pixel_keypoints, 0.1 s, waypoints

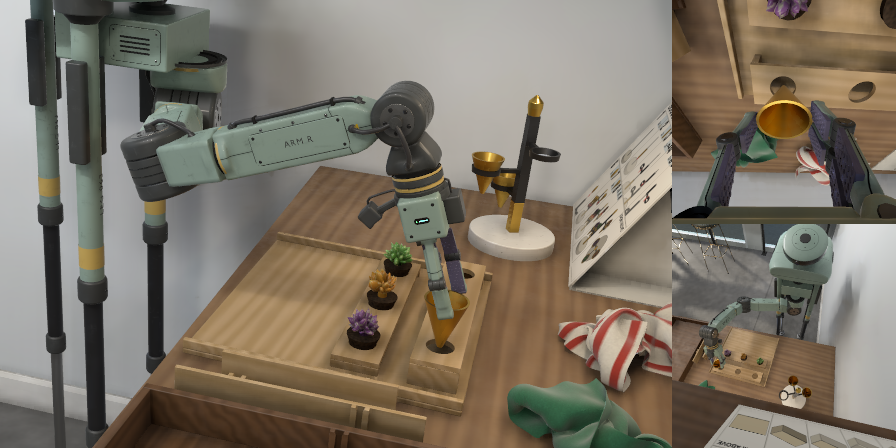R 143 91 1093, 25 92 31, 20 -36 91, 58. Base. Camera 619, 9 -92 -39

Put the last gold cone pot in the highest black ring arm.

R617361509641501522627469517 B500500500
